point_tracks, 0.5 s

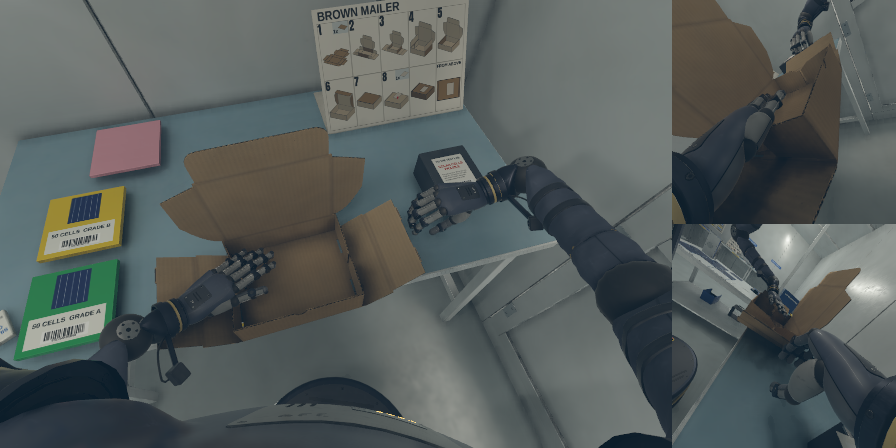R 196 11 725, -49 55 68, -85 -10 -52, 40, tips 15 20 124, 21 74 126, 4 75 126, -13 75 121, -28 77 109. L -186 157 691, 36 26 90, -62 78 2, 30, tips 57 -103 74, 26 -143 97, 4 -153 102, -17 -145 98, -40 -123 85. Base. Head 7 58. Camera 1475, 0 -53 -85
0: (465.9, 194.9, 0.643)
1: (433.9, 229.5, 0.740)
2: (414.7, 226.9, 0.709)
3: (0.015, 0.020, 0.124)
4: (0.021, 0.074, 0.126)
5: (0.004, 0.075, 0.126)
6: (-0.013, 0.075, 0.121)
7: (-0.028, 0.077, 0.109)
10: (204.9, 294.6, 0.583)
11: (238.4, 307.5, 0.691)
12: (253.1, 288.9, 0.690)
13: (0.057, -0.103, 0.074)
14: (0.026, -0.143, 0.097)
15: (0.004, -0.153, 0.102)
16: (-0.017, -0.145, 0.098)
17: (-0.040, -0.123, 0.085)
base: (0.000, 0.000, 0.000)
head: (0.119, 1.019)

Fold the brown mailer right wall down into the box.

0: (445.0, 196.9, 0.627)
1: (411.1, 232.1, 0.720)
2: (391.8, 228.2, 0.686)
4: (0.021, 0.074, 0.125)
7: (-0.027, 0.076, 0.109)
10: (206.1, 295.0, 0.590)
11: (239.5, 309.4, 0.697)
12: (253.8, 291.2, 0.697)
13: (0.054, -0.104, 0.074)
14: (0.027, -0.143, 0.098)
17: (-0.041, -0.122, 0.084)
base: (0.000, 0.000, -0.001)
